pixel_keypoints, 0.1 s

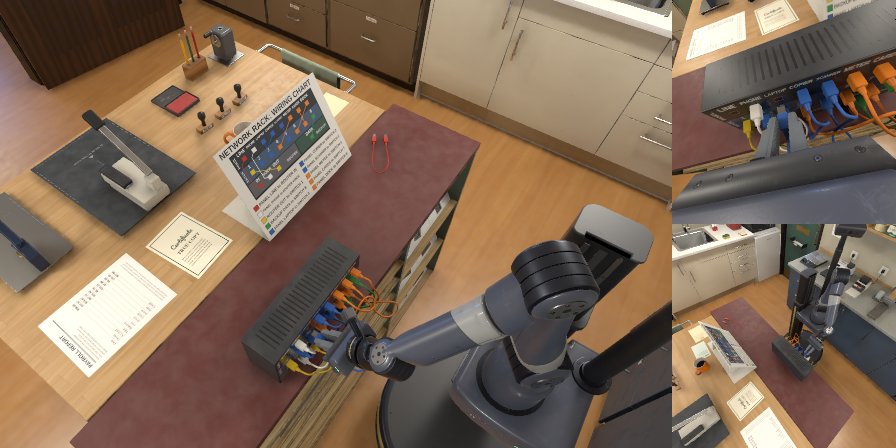R -28 260 1044, -60 3 80, 59 -66 47, 15. Base. Camera 2005, 0 -58 -82

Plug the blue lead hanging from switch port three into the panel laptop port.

R519683501483673504488663498
